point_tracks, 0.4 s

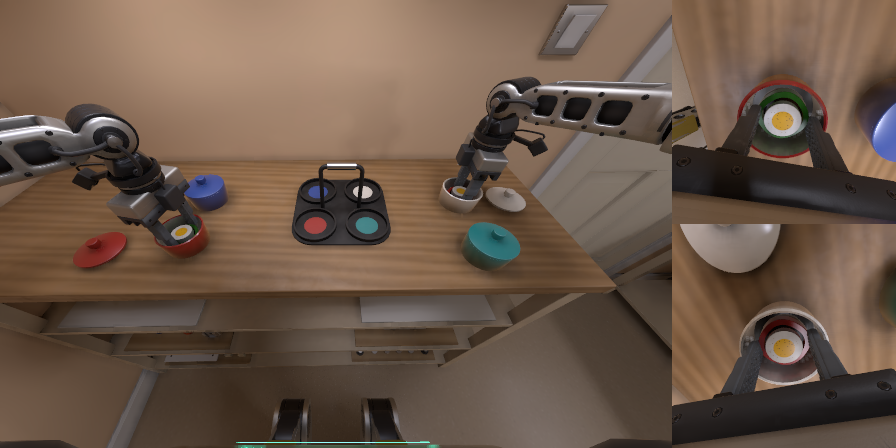R 312 -83 551, 0 66 75, -12 74 -66, 53. L -321 13 464, 0 67 74, 19 -73 66, 53. Base. Head 0 48. Camera 1276, 0 -67 -74
0: (486.5, 144.2, 0.461)
1: (458.2, 180.2, 0.575)
2: (465.8, 199.3, 0.527)
10: (143.4, 182.7, 0.375)
11: (190.8, 216.6, 0.488)
12: (168.1, 242.9, 0.440)
base: (0.000, 0.000, 0.000)
head: (-0.002, 0.839)

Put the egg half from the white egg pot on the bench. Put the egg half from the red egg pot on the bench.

0: (486.5, 144.2, 0.461)
1: (459.1, 182.3, 0.570)
2: (464.9, 196.9, 0.533)
10: (143.3, 182.8, 0.375)
11: (188.3, 219.4, 0.483)
12: (171.0, 239.6, 0.446)
head: (-0.003, 0.839)
